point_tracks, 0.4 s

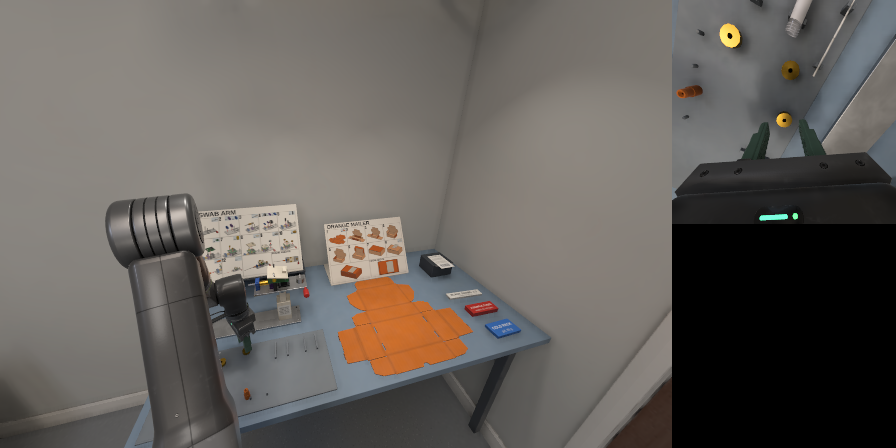R -304 396 745, 0 92 40, -70 -28 65, 42. Camera 707, 0 -92 -40
0: (237.2, 314.8, 0.697)
1: (247.8, 348.0, 0.724)
2: (239.7, 336.3, 0.765)

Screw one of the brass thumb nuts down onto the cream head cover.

0: (238.3, 319.2, 0.706)
1: (248.7, 351.8, 0.733)
2: (240.6, 340.1, 0.773)
